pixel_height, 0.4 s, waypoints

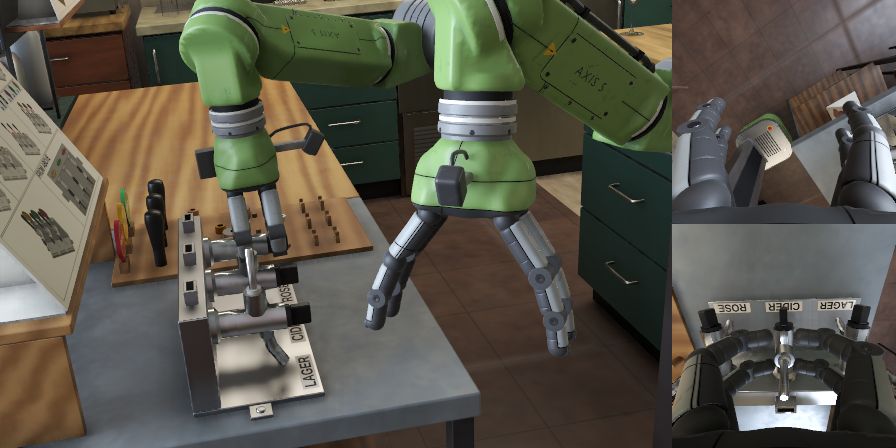R -115 388 874, 6 100 1, 18 0 -98, 20, tips 19 -18 130, 18 18 130, -18 18 130, -18 -18 130. L 84 333 587, -8 98 -18, -92 0 39, 126, tips 18 74 147, 18 -74 147, -18 -74 147, -18 74 147. Base. Camera 501, -3 38 92, 100 7 0

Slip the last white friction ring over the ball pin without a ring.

R256202174500500500501t500500500i500500500m500501500r500499500 L468319168 B500500500
